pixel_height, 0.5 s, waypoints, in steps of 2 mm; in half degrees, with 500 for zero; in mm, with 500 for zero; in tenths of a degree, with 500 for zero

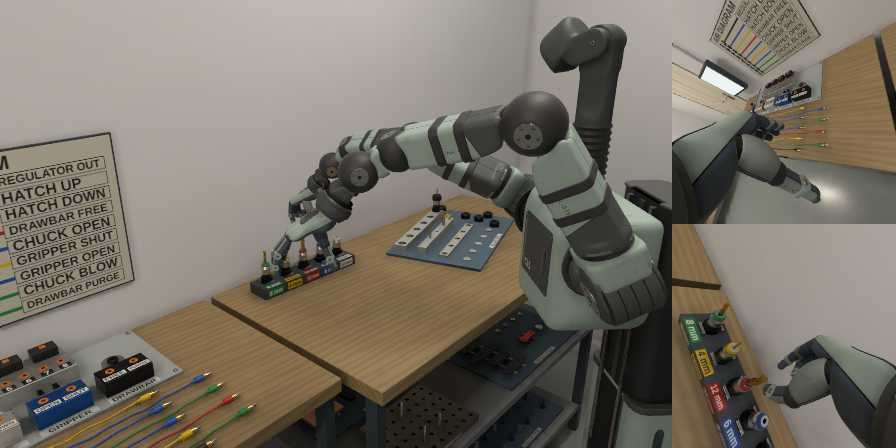R -111 556 1502, 1 100 0, -91 1 41, 15, tips 13 20 104, 13 59 105, 6 36 62, -8 34 55. L -65 423 926, 0 100 0, 100 0 0, 81, tips 13 10 103, 18 -89 104, 3 -89 105, -11 -90 102. Base. Camera 1579, -1 35 94, 100 3 0

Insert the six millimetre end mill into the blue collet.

R301224511501500500501t500500500i500500500m500500500r500500500 L305265578500500500500 B500500474
